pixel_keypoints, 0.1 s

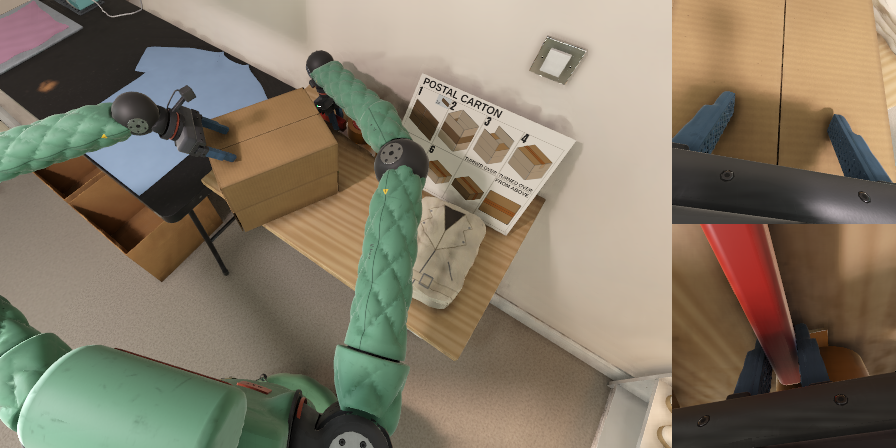R 9 -348 1213, 27 63 73, 61 -70 37, 22. L -276 -204 882, 69 13 71, 33 82 -47, 89. Camera 1703, -2 -49 -87

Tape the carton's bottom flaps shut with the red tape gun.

R490297484498347489502341482 L344356506396403506388357506
